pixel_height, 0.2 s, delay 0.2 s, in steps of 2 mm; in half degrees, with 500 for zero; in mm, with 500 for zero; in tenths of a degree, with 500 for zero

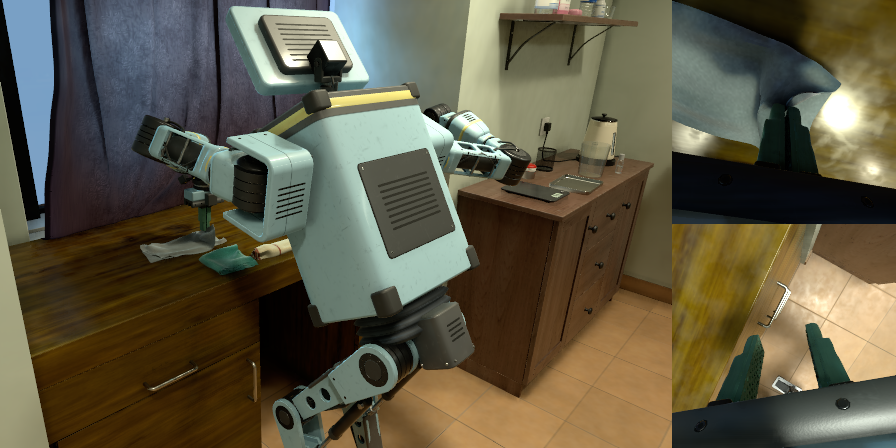R 341 467 1763, 1 97 26, 100 0 -5, 40. L -380 590 1490, -4 100 -4, 68 5 73, 2. Base. Camera 1399, 1 36 93, 100 -4 0

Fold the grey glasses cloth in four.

R428171466 L203224406500500500502 B500500500
